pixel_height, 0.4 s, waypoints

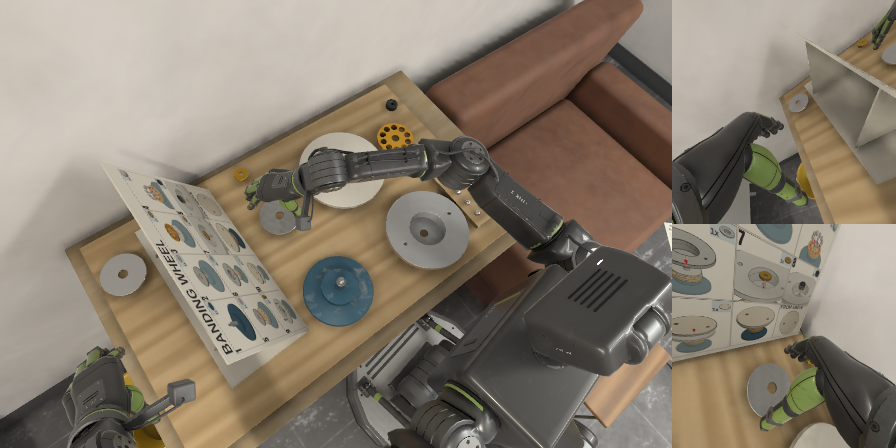R -72 824 396, -1 100 1, -97 -1 24, 96, tips 15 -12 123, 21 106 124, 4 106 125, -13 107 122, -28 104 102. L -258 685 24, 1 100 1, 64 0 -77, 96, tips 15 12 123, 21 -106 124, 4 -106 125, -13 -107 122, -28 -104 102. Base. Camera 904, 7 91 41, 100 -8 0

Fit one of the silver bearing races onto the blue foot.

R278215028500500500500t500500500i500500500m500500500r500500500l500500500 L133384220
